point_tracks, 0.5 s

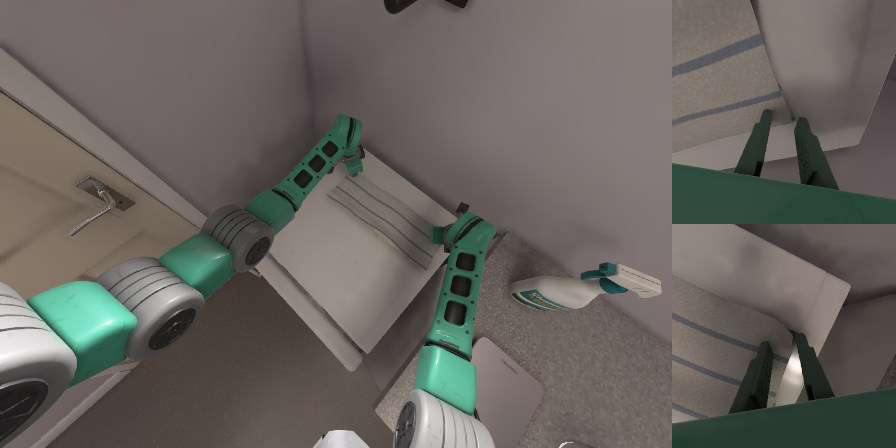R 335 45 764, 16 9 98, 98 5 -17, 30. L 61 -192 863, 15 19 97, -33 -91 23, 30. Base. Head 44 67. Camera 1584, 0 -38 -92
0: (452.2, 235.6, 0.646)
1: (432.0, 236.5, 0.768)
2: (448.7, 237.5, 0.760)
10: (348.7, 154.0, 0.746)
11: (349.5, 163.7, 0.868)
12: (354.3, 175.7, 0.857)
base: (0.000, 0.000, 0.000)
head: (0.767, 1.178)

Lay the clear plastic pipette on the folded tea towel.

0: (456.1, 236.2, 0.647)
1: (435.2, 237.0, 0.769)
2: (452.0, 238.0, 0.760)
10: (347.4, 151.8, 0.752)
11: (348.4, 161.8, 0.874)
12: (353.2, 173.6, 0.862)
